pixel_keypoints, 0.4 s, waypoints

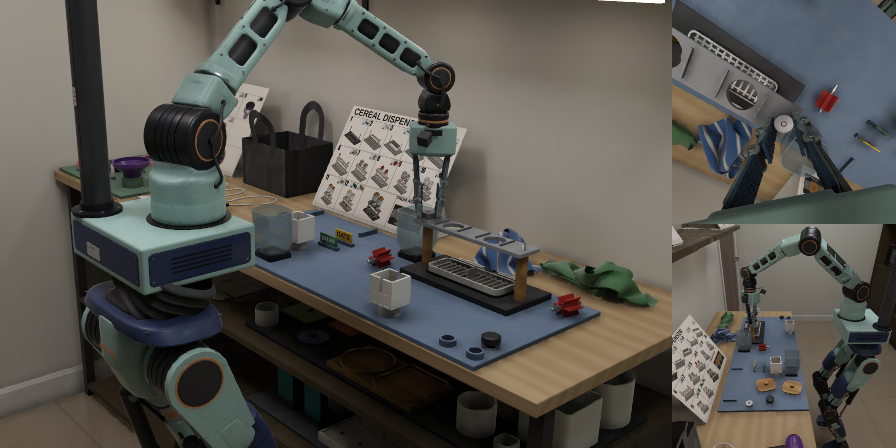R 199 -35 1822, -2 95 30, -100 -3 4, 27. Base. Camera 669, 1 -95 -30

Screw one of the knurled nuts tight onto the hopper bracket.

R594393500600475500583474501 B500500500
